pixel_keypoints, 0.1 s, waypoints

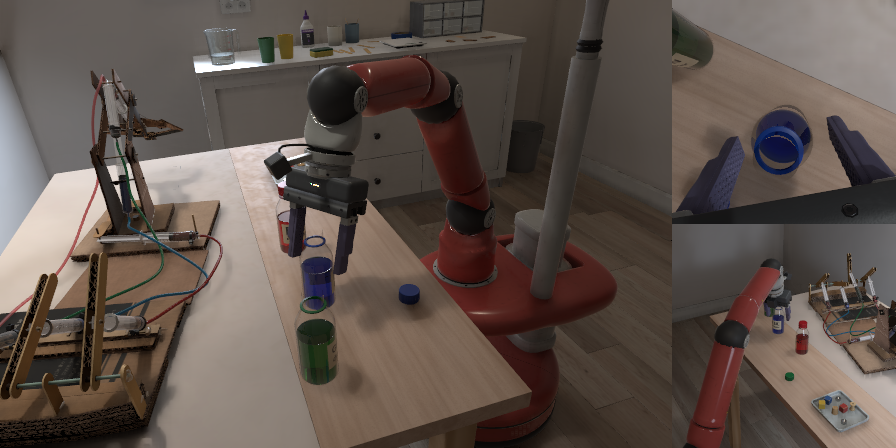R -27 46 677, -13 96 26, -80 -25 54, 72. Camera 443, -5 -88 -48

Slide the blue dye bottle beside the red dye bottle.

R490433503505569502455541503
